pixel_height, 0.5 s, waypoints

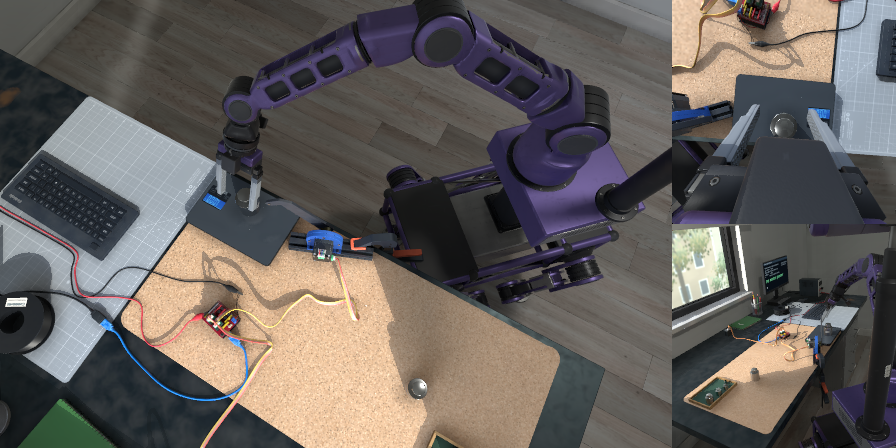R -214 893 404, -21 91 -37, -87 0 49, 70. Camera 1020, 0 93 36, 100 0 0

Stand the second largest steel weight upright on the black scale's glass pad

R247236133503501498504
